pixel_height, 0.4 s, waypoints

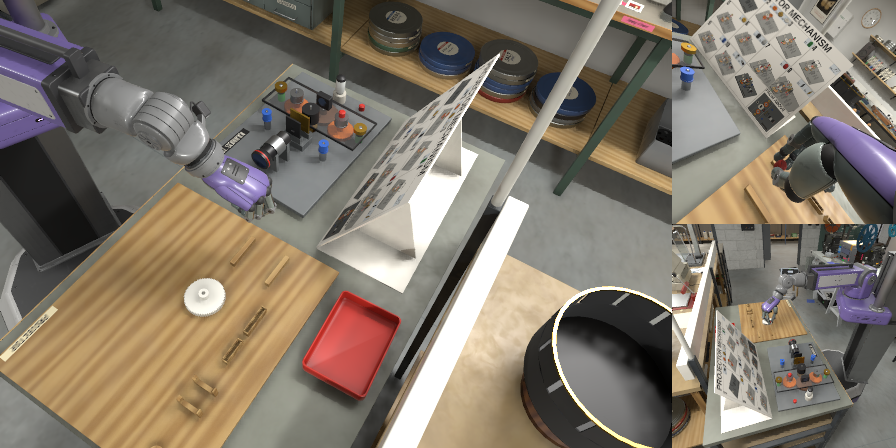R -103 718 509, 1 100 1, 98 0 -20, 6, tips 16 39 121, 23 60 122, 6 59 122, -8 30 72, -17 31 64. Base. Camera 842, 5 83 56, 100 -6 0

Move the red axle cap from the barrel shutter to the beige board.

R208249125499502501494t500507497i499496499m501496498r500498494l501500494 B500500500
